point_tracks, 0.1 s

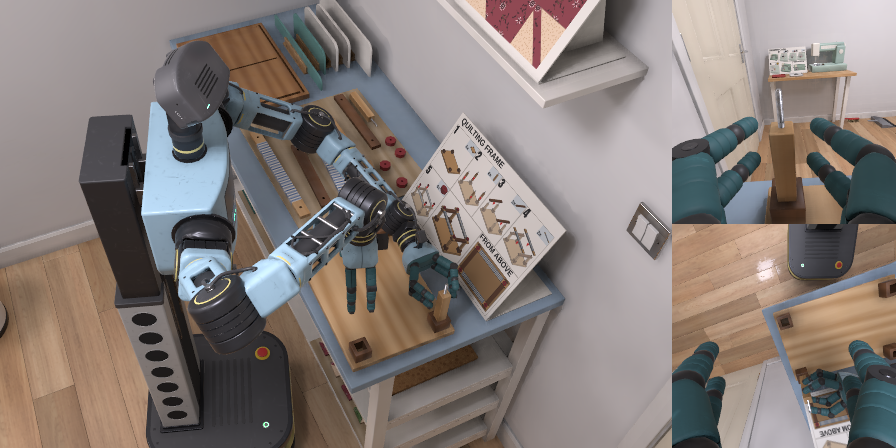R 40 105 1382, -2 64 76, -11 -76 64, 112, tips 19 -66 131, 19 66 131, -19 66 131, -19 -66 131. L 234 156 1587, 40 77 -49, -91 34 -21, 45, tips 18 31 131, 19 -31 131, -19 -30 131, -19 30 131. Base. Camera 2259, 1 -65 -76
0: (358.4, 238.1, 1.290)
1: (360.4, 305.6, 1.339)
2: (351.6, 250.3, 1.424)
3: (0.019, -0.066, 0.131)
4: (0.019, 0.066, 0.131)
5: (-0.019, 0.066, 0.131)
6: (-0.019, -0.066, 0.131)
10: (415.5, 250.6, 1.647)
11: (427.3, 298.6, 1.581)
12: (453.3, 287.9, 1.594)
13: (0.018, 0.031, 0.131)
14: (0.019, -0.031, 0.131)
15: (-0.019, -0.030, 0.131)
16: (-0.019, 0.030, 0.131)
base: (0.000, 0.000, 0.000)

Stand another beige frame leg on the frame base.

0: (358.2, 238.0, 1.290)
1: (360.2, 305.4, 1.340)
2: (351.4, 250.2, 1.424)
10: (411.1, 238.4, 1.649)
11: (422.8, 285.8, 1.583)
12: (448.5, 275.3, 1.596)
14: (0.019, -0.030, 0.131)
15: (-0.019, -0.031, 0.131)
